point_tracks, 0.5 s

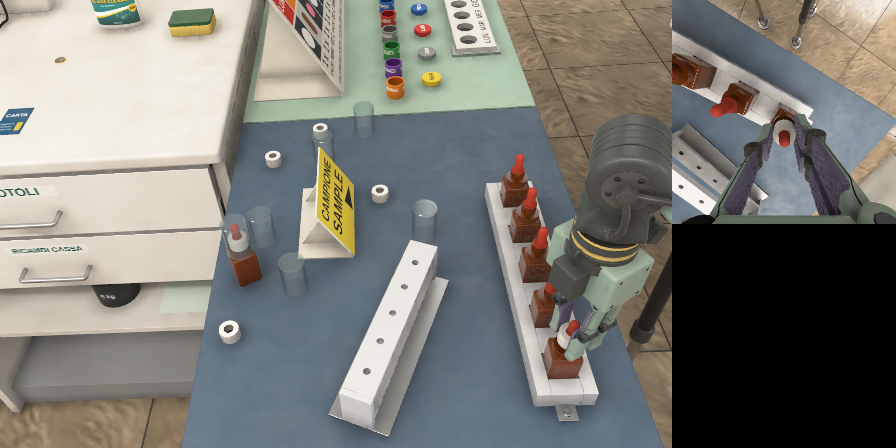R 272 121 712, 7 70 71, 48 60 -64, 25. Base. Camera 715, -8 -70 -71
0: (596.0, 259.7, 0.627)
1: (558.0, 314.7, 0.727)
2: (586.5, 342.8, 0.697)
base: (0.000, 0.000, 0.000)

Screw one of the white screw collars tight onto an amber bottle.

0: (594.6, 262.2, 0.629)
1: (564.4, 315.4, 0.729)
2: (579.1, 345.9, 0.699)
